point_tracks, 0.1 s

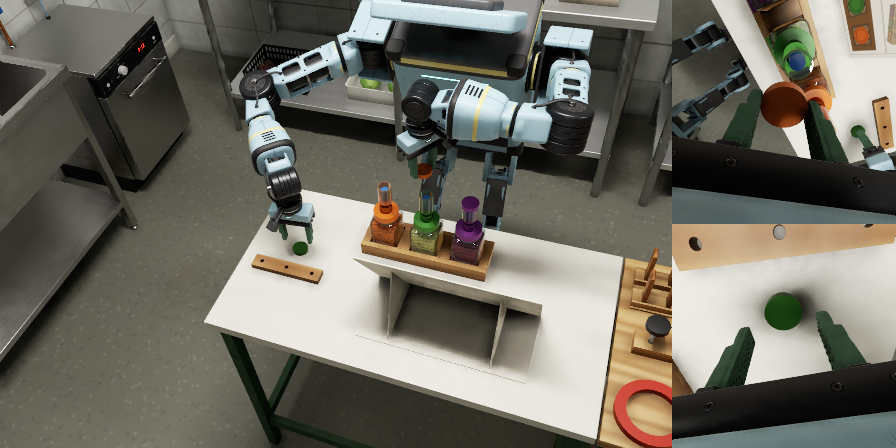R -106 35 1805, 11 66 74, -96 -13 25, 62. L 211 -135 1595, 12 65 75, -85 46 -27, 43. Base. Camera 1410, -11 -66 -74
0: (289.5, 206.1, 1.716)
1: (310.7, 237.7, 1.795)
2: (282.4, 233.8, 1.816)
10: (420.8, 129.8, 1.505)
11: (411.4, 173.1, 1.586)
12: (432.4, 161.8, 1.603)
base: (0.000, 0.000, 0.000)

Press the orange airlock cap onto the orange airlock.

0: (289.4, 206.0, 1.716)
1: (310.6, 237.7, 1.795)
2: (282.4, 233.7, 1.816)
10: (393.8, 130.3, 1.518)
11: (385.6, 173.3, 1.599)
12: (406.2, 162.5, 1.616)
